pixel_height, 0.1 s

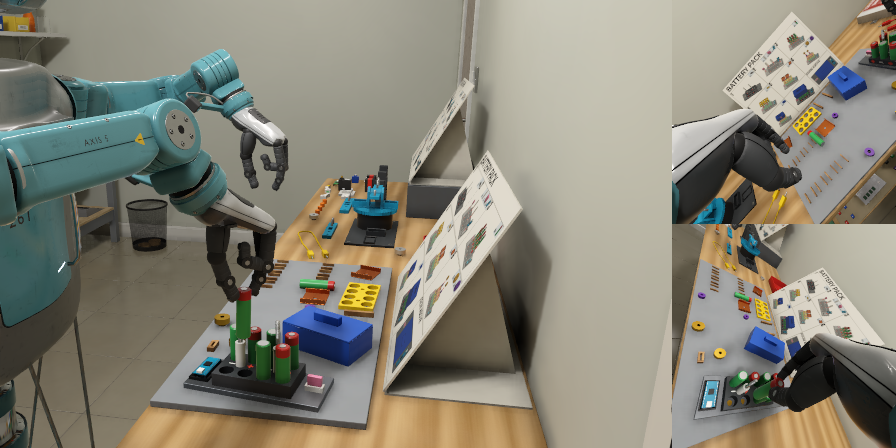R -107 288 688, 0 100 0, 79 0 61, 5, tips 15 33 124, 16 61 125, 7 45 63. L -127 246 1098, 0 100 0, -96 0 29, 15, tips 15 -26 124, 15 -68 125, 6 -43 74. Camera 442, 1 28 96, 100 -2 0

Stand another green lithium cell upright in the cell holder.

R243299138500500498495t501513496i502489496m500500500 L264181196500500500499t500500500i500500500m500500500
